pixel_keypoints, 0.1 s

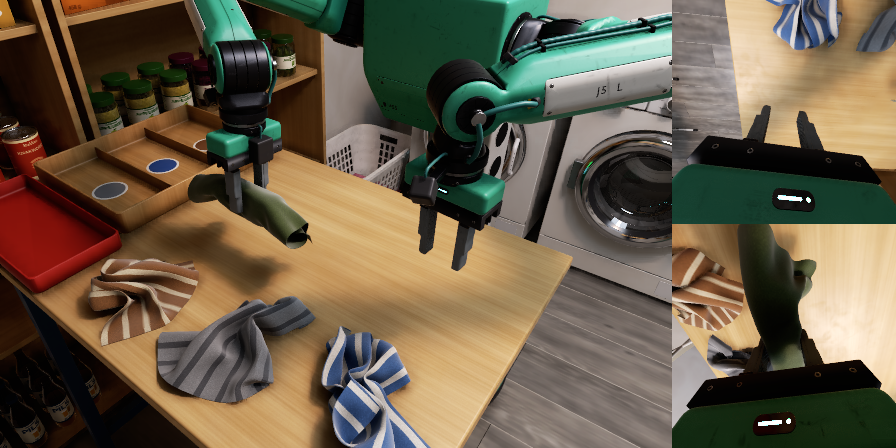R -141 -41 802, -4 85 53, 63 -39 67, 42. L 140 36 654, 1 81 59, -73 -40 56, 40. Base. Camera 551, -1 -81 -58

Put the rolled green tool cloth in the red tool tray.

R408354499399470501425451497 L616421500 B503500500
